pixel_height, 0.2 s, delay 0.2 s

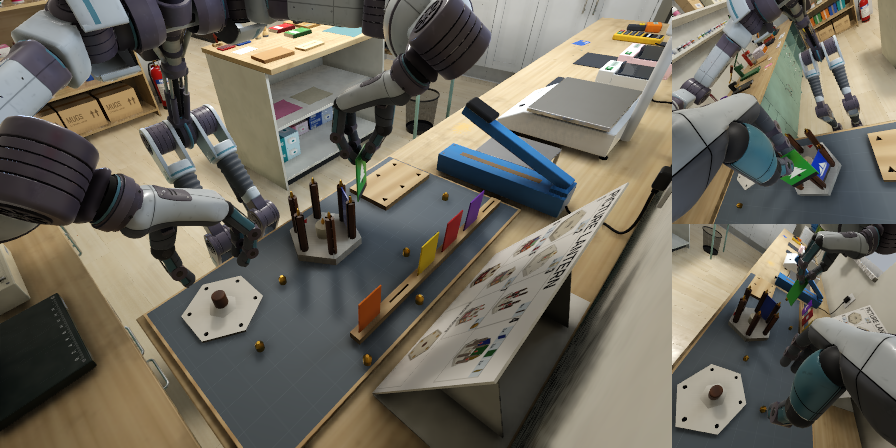R -214 396 377, 0 100 0, 82 0 57, 62, tips 21 17 153, 30 99 155, 5 99 155. L 24 354 609, -10 99 4, 93 10 -36, 0, tips 22 -47 153, 30 -65 154, 6 -65 154. Base. Camera 610, -4 66 75, 100 7 0

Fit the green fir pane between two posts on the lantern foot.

R212262214500500500501t500500500i500499500 L342154256500533500500t502481493i499512495m501508496 B500500500
